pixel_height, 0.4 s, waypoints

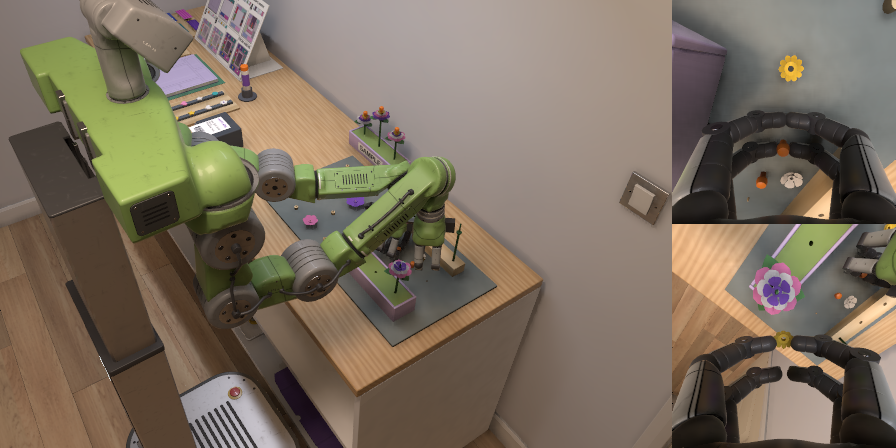R 216 998 923, 9 100 2, 19 -4 98, 13, tips 19 -14 131, 18 15 130, -18 11 129, -18 -10 129. L 160 1171 1119, 0 100 0, 52 0 85, 0, tips 18 8 130, 18 -5 130, -18 -13 130, -18 13 130. Base. Camera 1180, 0 69 72, 100 0 0

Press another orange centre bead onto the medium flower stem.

R408260180500499501487t500502499i500497499m500501500r500499500 L392250009500500500500t500498499i500503498m500503498r500496499 B500500500
